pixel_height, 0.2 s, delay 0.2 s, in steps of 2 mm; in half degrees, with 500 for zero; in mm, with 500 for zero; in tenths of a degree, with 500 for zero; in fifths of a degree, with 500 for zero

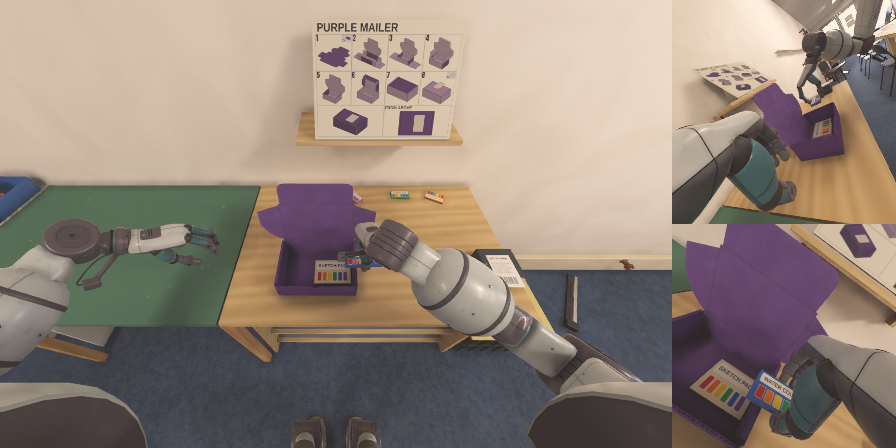R 82 607 381, -1 100 0, -5 0 100, 47, tips 21 21 153, 30 89 154, 6 89 154. L -375 566 359, 33 93 18, -82 38 -44, 35, tips 22 -30 153, 30 -86 154, 6 -86 154. Base. Head 0 50. Camera 1543, 0 77 64, 100 0 0

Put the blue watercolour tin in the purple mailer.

R333259452501506499485t501512498i500492499m500495499 L204254488500500500501t500500500i500500500m500500500 B500500500
